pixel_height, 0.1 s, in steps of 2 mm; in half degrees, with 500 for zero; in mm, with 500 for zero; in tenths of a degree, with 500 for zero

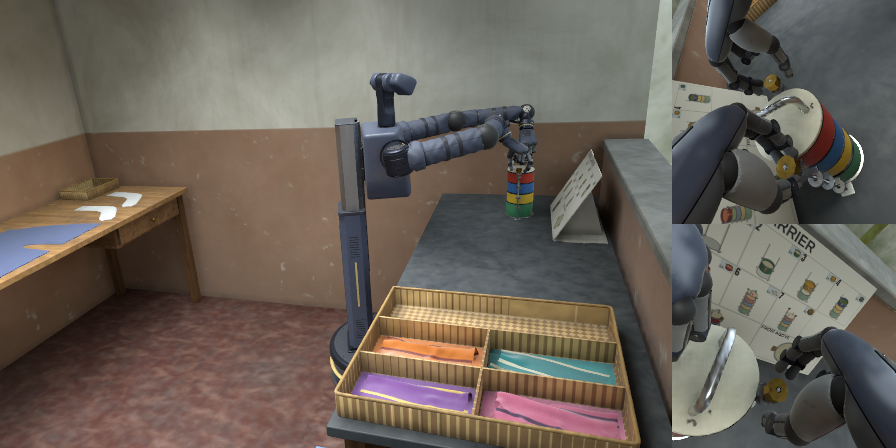R 718 622 2191, -1 100 0, 81 0 -58, 42, tips 15 18 124, 24 75 125, 7 75 125, -10 40 62, -21 39 56. L 774 624 2320, 0 100 0, 25 0 97, 16, tips 16 -30 124, 24 -60 125, 6 -63 126, -10 -43 56, -22 -42 51. Base. Camera 1630, -3 34 94, 100 8 0

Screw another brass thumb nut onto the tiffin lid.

R518168504500477500501t500500500i500500500m499500500r500501503l500500502 L522160503500500500485t502483494i498509497m499512495r500500500l500500500 B500500500
